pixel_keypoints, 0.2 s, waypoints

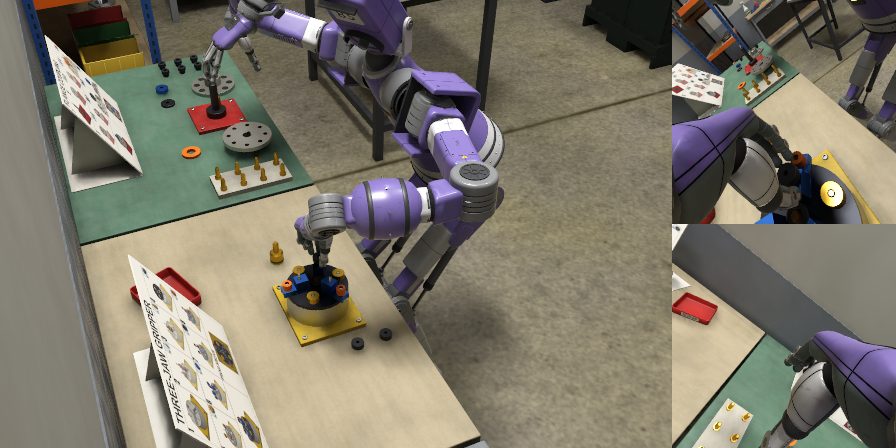R -246 -367 1834, 2 77 64, -90 29 -32, 96, tips 15 -12 123, 21 106 124, 4 106 125, -13 107 122. L -37 67 1628, 2 77 64, 36 59 -72, 31, tips 15 -23 124, 24 -69 125, 6 -70 125, -10 -40 66. Base. Camera 1211, -2 -77 -64

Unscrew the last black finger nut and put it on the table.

R393204500421265500376281500 L480480500474556500490533500t500501501i500500500m500500500r500500499 B500500500
